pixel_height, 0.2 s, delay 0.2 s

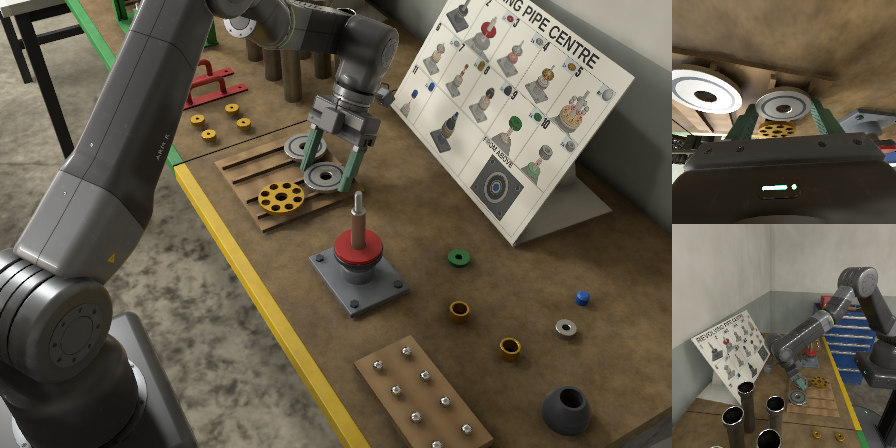R -32 782 935, -33 86 -38, 75 0 -66, 74. Base. Camera 809, -1 69 72, 100 2 0

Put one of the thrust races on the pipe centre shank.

R326156069500500500483 B500500500
